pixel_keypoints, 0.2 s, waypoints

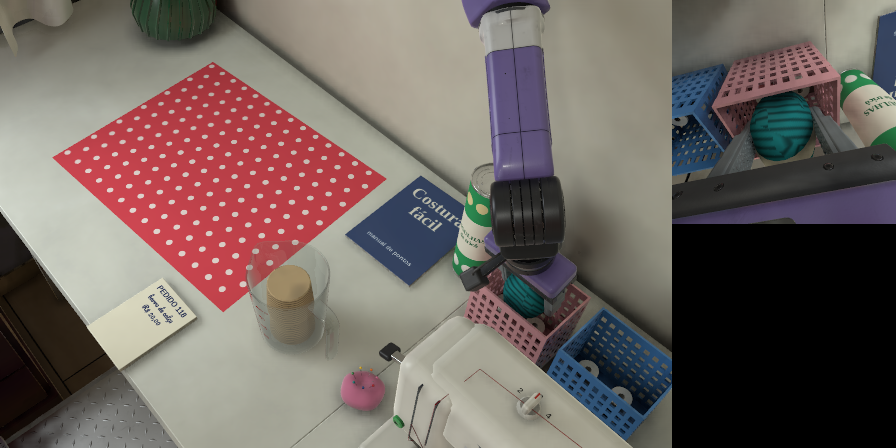R 276 92 982, 26 40 88, -66 -59 47, 65. Camera 954, 0 -63 -78

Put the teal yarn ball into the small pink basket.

R689553504713625505670573503
